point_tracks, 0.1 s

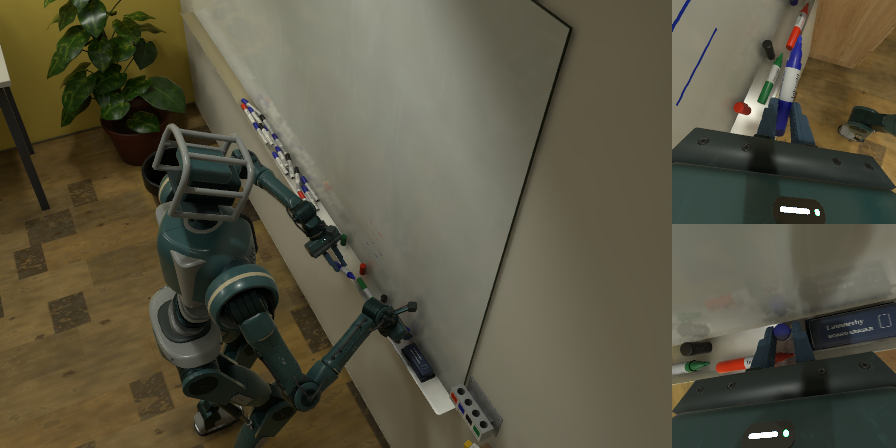R 211 328 2076, 48 40 78, 44 66 -61, 23. L 11 132 2175, 53 81 27, -77 59 -24, 18. Base. Camera 2519, 2 -69 -72
0: (387.9, 319.5, 1.983)
1: (401.1, 325.8, 2.090)
2: (408.2, 336.5, 2.063)
10: (318.5, 234.4, 2.142)
11: (334.0, 268.3, 2.170)
12: (343.2, 261.1, 2.179)
base: (0.000, 0.000, 0.000)

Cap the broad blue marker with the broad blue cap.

0: (385.4, 314.2, 1.965)
1: (399.0, 323.2, 2.067)
2: (402.0, 328.6, 2.055)
10: (318.5, 234.4, 2.142)
11: (336.2, 266.5, 2.172)
12: (341.0, 262.7, 2.177)
